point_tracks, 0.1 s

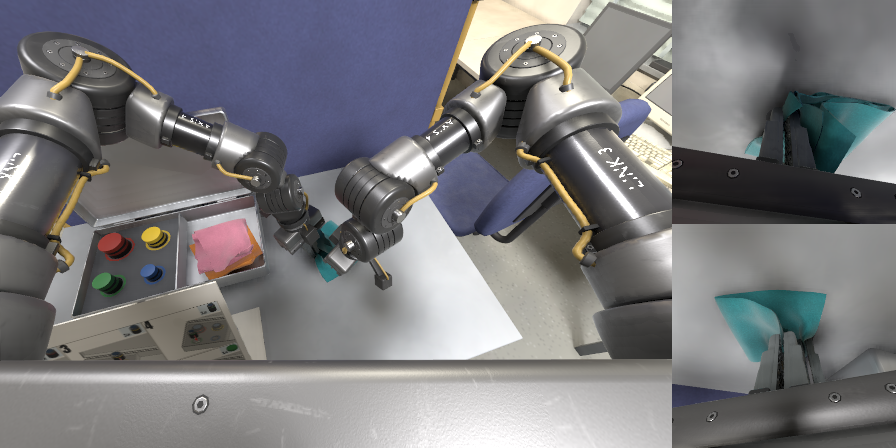R 10 70 590, -22 27 94, -64 68 -35, 3. L -60 69 657, 23 61 75, 65 -68 35, 4. Base. Head 0 56. Camera 600, 0 -56 -83
0: (354.1, 242.8, 0.478)
1: (342.3, 249.6, 0.594)
2: (336.0, 256.8, 0.586)
10: (295.3, 220.9, 0.566)
11: (314.8, 246.3, 0.661)
12: (308.4, 253.1, 0.652)
base: (0.000, 0.000, 0.000)
head: (-0.002, 0.981)

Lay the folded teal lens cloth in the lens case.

0: (354.2, 242.6, 0.478)
1: (342.5, 249.3, 0.595)
2: (335.8, 256.9, 0.586)
10: (295.9, 220.3, 0.568)
11: (315.6, 245.5, 0.663)
12: (308.6, 252.8, 0.653)
